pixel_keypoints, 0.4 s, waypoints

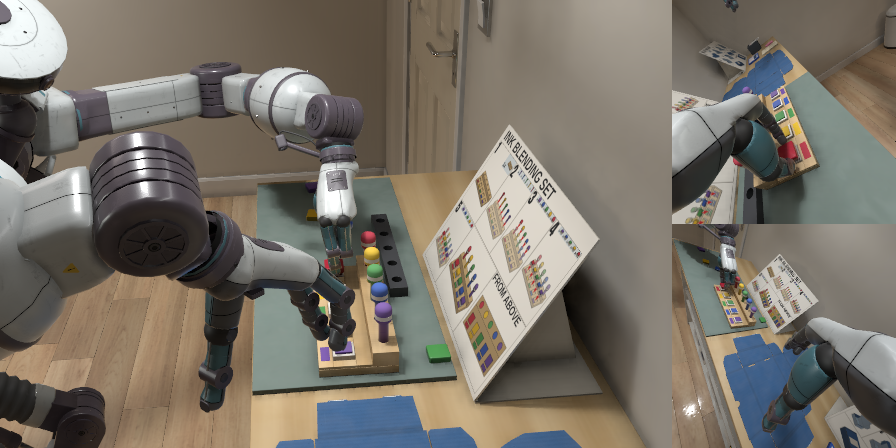R -62 134 750, 3 88 47, 74 -34 59, 119, tips 21 -14 152, 30 130 154, 6 130 155. L -3 61 1355, 4 89 45, -12 -44 89, 16, tips 22 -32 154, 23 -83 155, 9 -54 90. Base. Camera 763, -3 -88 -48

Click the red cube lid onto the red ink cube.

R428544500t500500500i500500500 L495467504496553499499561508t500497499i500502500m500500500 B500500500
